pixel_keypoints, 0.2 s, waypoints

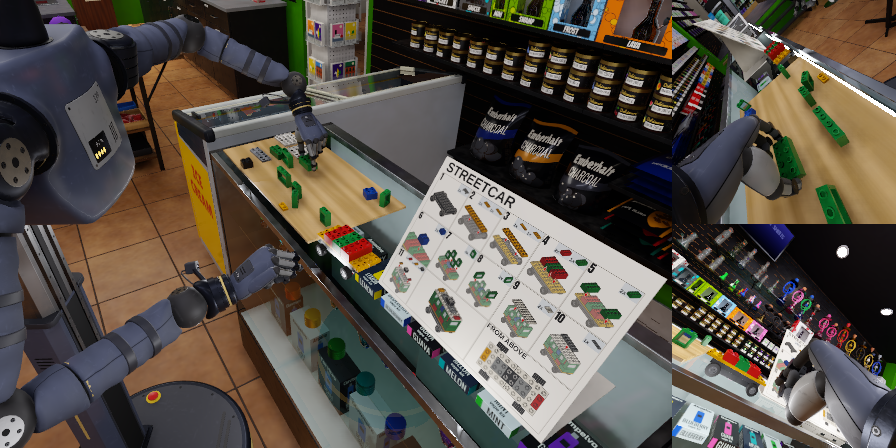R -77 89 915, 77 18 61, 45 -83 -32, 0, tips 21 44 80, 18 47 124, 6 43 74, -10 40 66, -22 39 60. L -82 -183 1346, 0 82 58, -49 -50 71, 39, tips 15 -10 125, 15 -83 125, 6 -45 63, -10 -41 57, -22 -42 51. Base. Camera 674, 0 -82 -58

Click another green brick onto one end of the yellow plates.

R407553500t500501500i499501501m500500500r500500500l500500500 L470337490468392487475400495t502470495i502530494m500500500r500499500l500500500 B500500500
